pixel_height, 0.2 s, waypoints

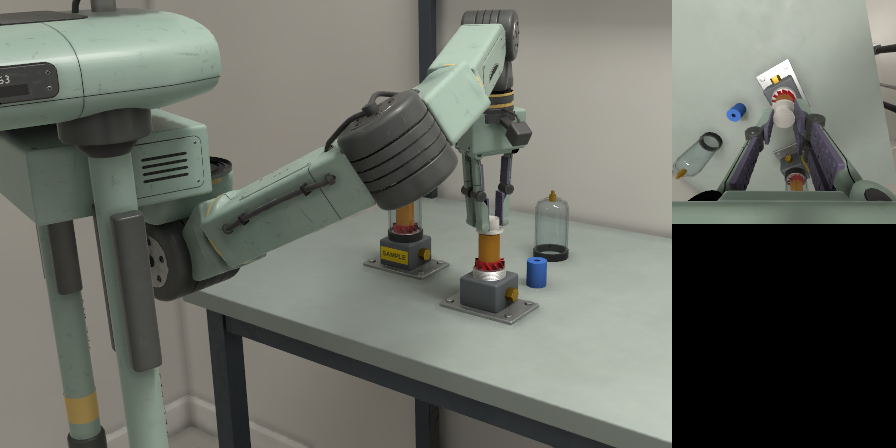R 200 370 1192, 1 100 -1, -93 1 -37, 25. Base. Camera 511, -1 30 95, 100 4 0

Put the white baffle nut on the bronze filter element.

R488214139501523500512 B500500500
